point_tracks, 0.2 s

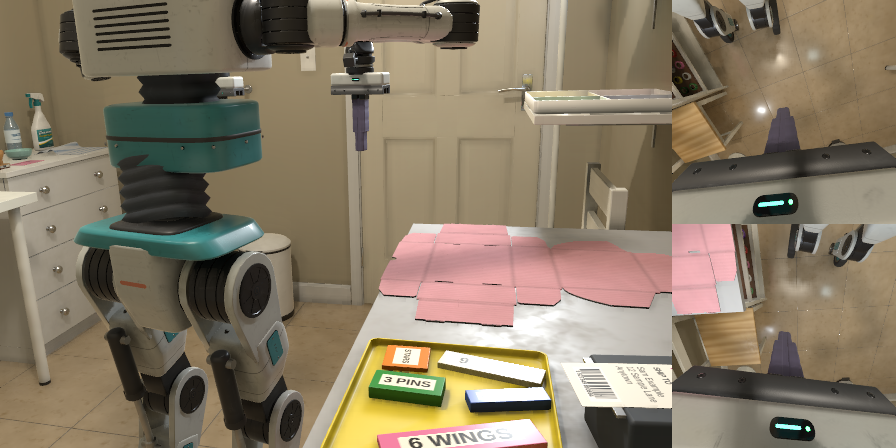R 60 -185 1393, 3 97 26, -90 -9 43, 0. L -300 -218 1568, 3 97 26, -90 -8 43, 0. Base. Camera 361, -4 -97 -26
0: (359.3, 92.3, 1.362)
1: (364.2, 144.6, 1.389)
2: (356.4, 144.4, 1.397)
10: (218.1, 94.5, 1.537)
11: (218.8, 140.7, 1.572)
12: (225.0, 140.9, 1.564)
base: (0.000, 0.000, 0.000)

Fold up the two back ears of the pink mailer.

0: (359.4, 92.3, 1.361)
1: (364.4, 144.6, 1.388)
2: (356.6, 144.4, 1.397)
10: (218.2, 94.4, 1.537)
11: (218.7, 140.6, 1.573)
12: (225.3, 140.8, 1.563)
base: (0.005, -0.001, -0.109)
